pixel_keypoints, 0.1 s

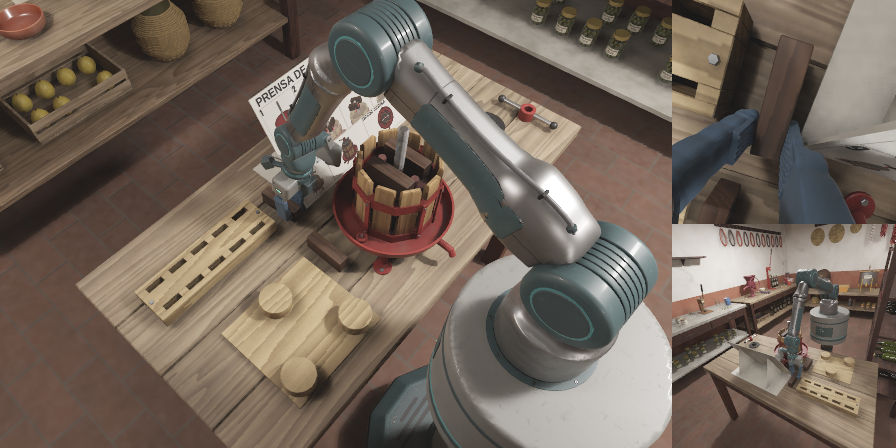R -98 -45 1234, -9 52 85, 62 -64 45, 27. Base. Camera 1029, -1 -55 -83

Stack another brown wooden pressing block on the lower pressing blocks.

R460423493456471499462464489
